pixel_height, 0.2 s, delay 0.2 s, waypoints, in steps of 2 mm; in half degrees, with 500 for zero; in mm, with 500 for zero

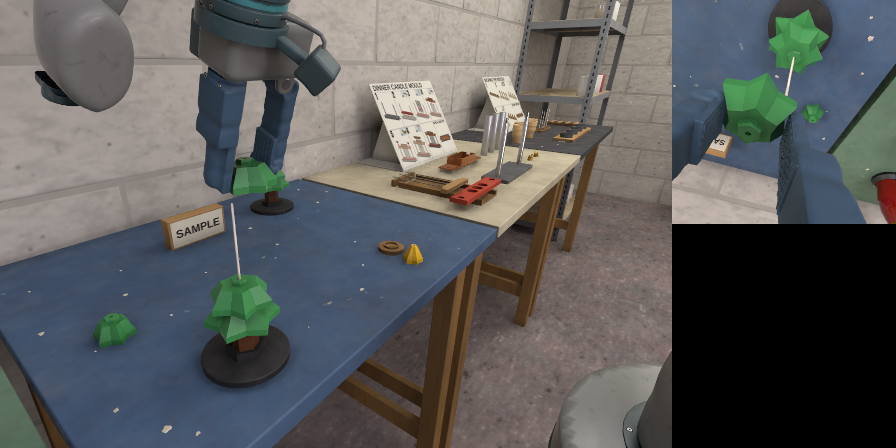R -110 100 369, -28 92 26, -64 2 -77, 45. Camera 1125, 0 38 92, 100 -1 0

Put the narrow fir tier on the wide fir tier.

R200178512499500500496
